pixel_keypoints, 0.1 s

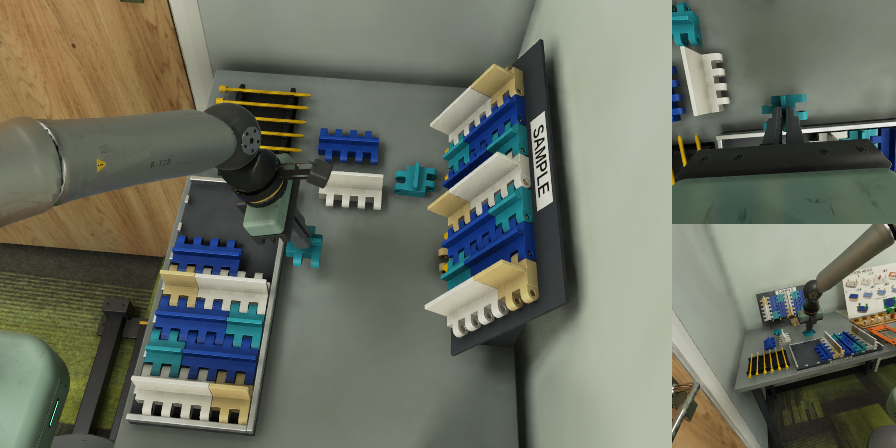R -48 18 939, 34 53 77, -11 84 -53, 5. Base. Camera 1695, 0 -54 -84

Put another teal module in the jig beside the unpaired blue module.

R393450489433514490431532492 B500500500
